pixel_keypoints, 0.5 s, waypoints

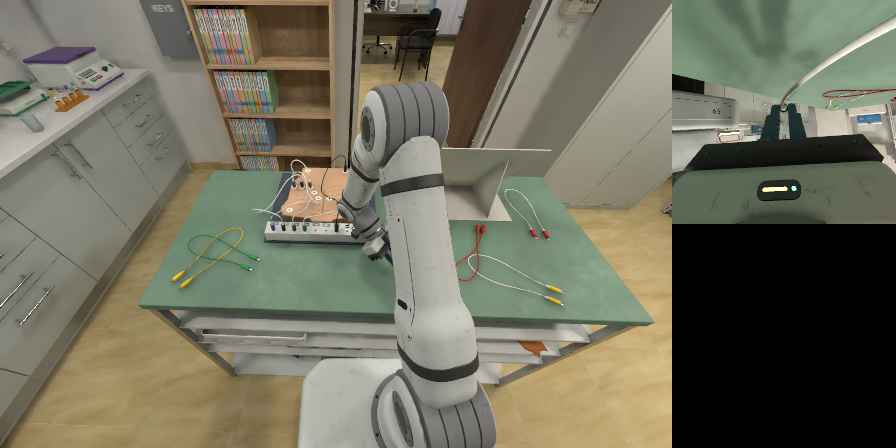R 189 119 736, 64 76 12, 60 -59 54, 11. Base. Head 0 48. Camera 690, 0 -67 -74

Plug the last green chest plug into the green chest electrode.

R508425336533488382536480378 B500500500
